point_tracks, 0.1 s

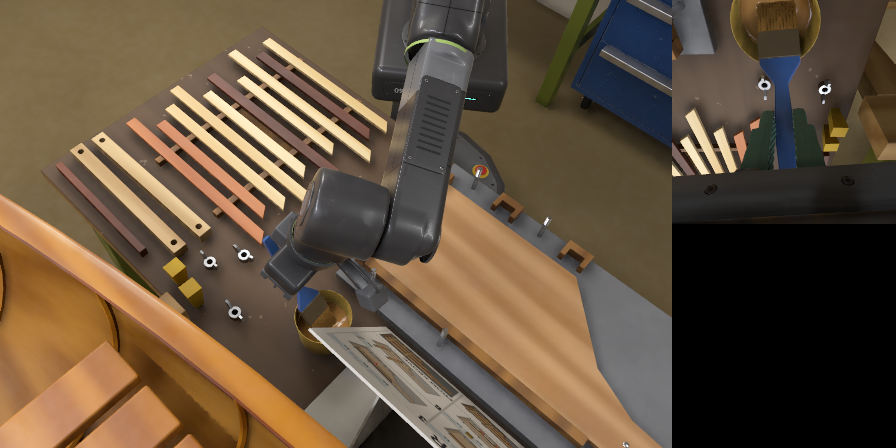R -57 61 800, -27 32 91, -63 66 -42, 15. Base. Camera 846, 2 -53 -85
0: (313.0, 242.9, 0.691)
1: (299.6, 260.4, 0.807)
2: (282.1, 278.8, 0.793)
base: (0.000, 0.000, 0.000)

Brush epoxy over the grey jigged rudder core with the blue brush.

0: (310.8, 231.8, 0.673)
1: (293.6, 255.3, 0.786)
2: (283.3, 266.1, 0.777)
